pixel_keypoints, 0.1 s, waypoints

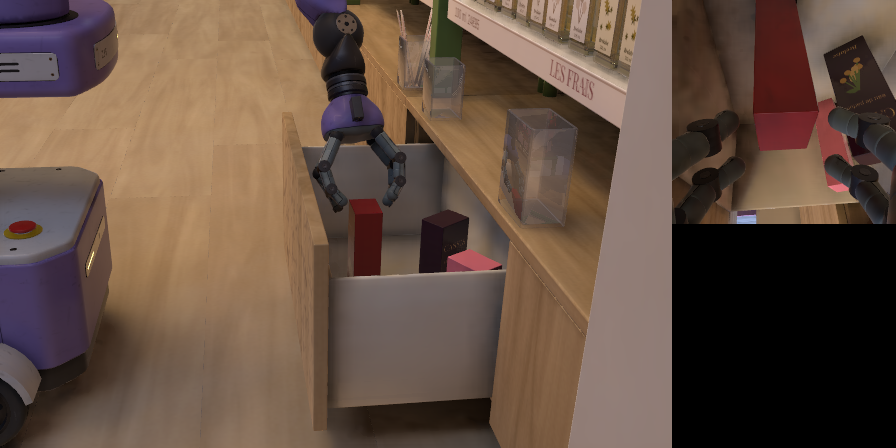R 41 -38 1134, 15 97 -17, 98 -12 17, 58, tips 18 -37 146, 18 37 146, -18 37 146, -18 -36 146. Camera 675, 1 -92 -40

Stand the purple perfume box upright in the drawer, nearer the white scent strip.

R521313481505439488555431485t500500500i500501500m500500500
